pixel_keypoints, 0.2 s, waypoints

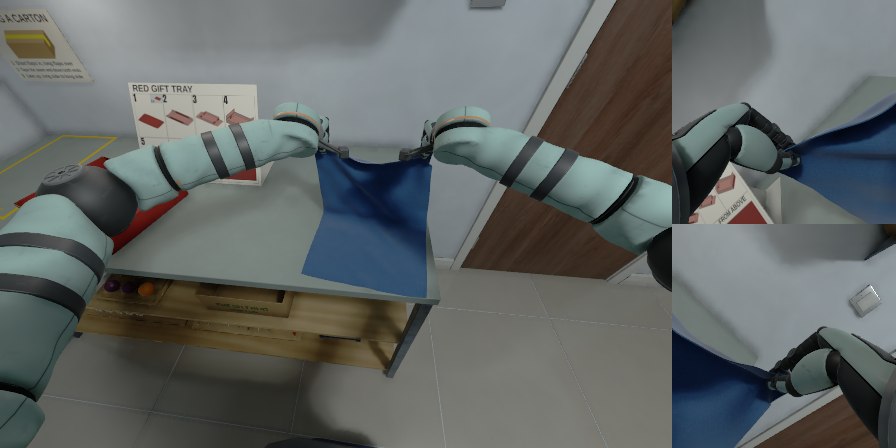R 205 -167 591, 8 33 94, 11 -94 32, 0, tips 13 30 106, 18 40 105, 3 39 106. L -29 -184 614, 8 32 94, -11 94 -31, 0, tips 13 -30 105, 18 -42 105, 4 -42 106. Base. Head 8 36. Camera 1313, -3 -68 -73

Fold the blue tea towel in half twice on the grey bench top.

R601326527586390519586379520t501517494i498490496m501495498 L481322525488384519489374519t501484494i499509496m500506497 B500500500
